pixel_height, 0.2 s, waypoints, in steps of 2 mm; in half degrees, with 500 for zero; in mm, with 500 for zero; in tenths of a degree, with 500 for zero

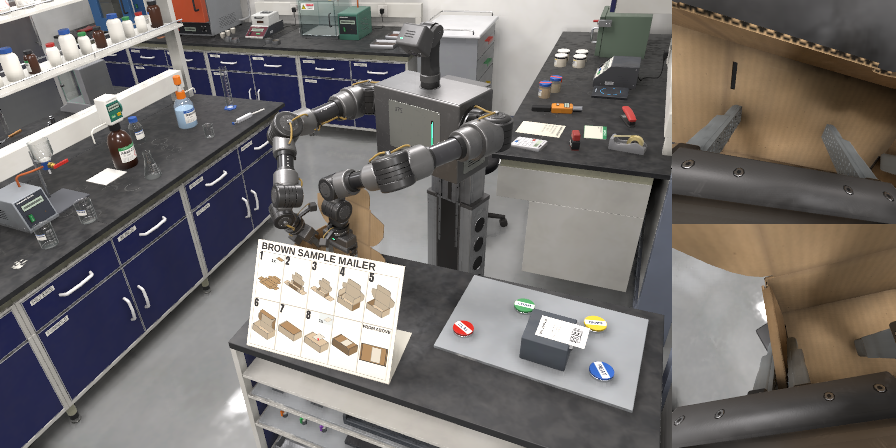R -168 1079 1575, 41 83 38, 68 0 -73, 9. L -79 1090 1462, 0 100 0, -69 0 72, 99. Base. Camera 1995, -5 54 84, 100 9 0

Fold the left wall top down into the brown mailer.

R315244454500500500499 L342264448500499500501 B500500500
